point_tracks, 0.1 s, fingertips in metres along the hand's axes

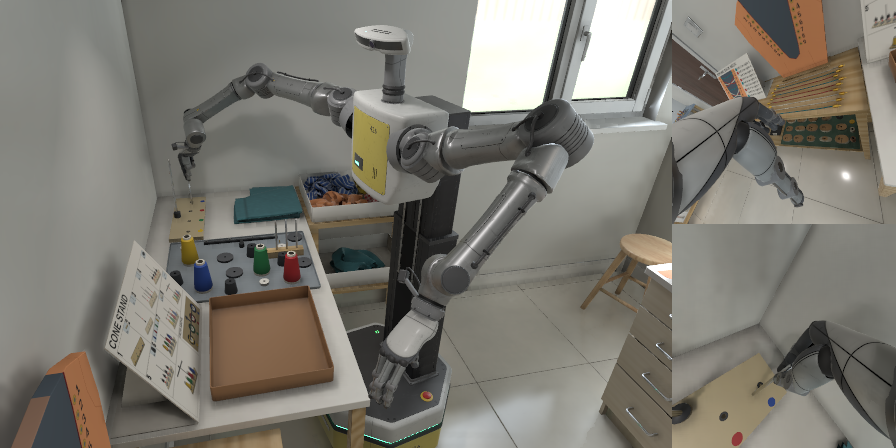R -620 -196 1994, 1 92 40, -59 -31 74, 0, tips 17 43 134, 18 60 136, 7 47 70, -11 45 62. L 119 308 959, -2 87 49, 67 -35 65, 104, tips 9 10 133, 25 -112 135, 6 -113 135, -11 -113 131. Base. Camera 948, 2 -87 -49
0: (183.0, 148.0, 1.946)
1: (187.9, 176.7, 1.986)
2: (186.1, 175.6, 2.001)
3 thumb: (0.017, 0.043, 0.134)
4 index: (0.018, 0.060, 0.136)
5 middle: (0.007, 0.047, 0.070)
6 ring: (-0.011, 0.045, 0.062)
10: (399.0, 330.6, 0.900)
11: (411.3, 359.4, 0.999)
12: (375.1, 394.0, 0.918)
13 thumb: (0.009, 0.010, 0.133)
14 index: (0.025, -0.112, 0.135)
15 middle: (0.006, -0.113, 0.135)
16 ring: (-0.011, -0.113, 0.131)
base: (0.000, 0.000, 0.000)

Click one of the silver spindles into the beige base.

0: (183.0, 148.8, 1.947)
1: (188.0, 177.4, 1.987)
2: (186.3, 176.3, 2.002)
3 thumb: (0.019, 0.058, 0.129)
4 index: (0.020, 0.044, 0.129)
5 middle: (0.007, 0.048, 0.068)
6 ring: (-0.011, 0.046, 0.061)
10: (398.8, 330.5, 0.900)
11: (411.1, 359.3, 0.999)
12: (374.9, 393.8, 0.918)
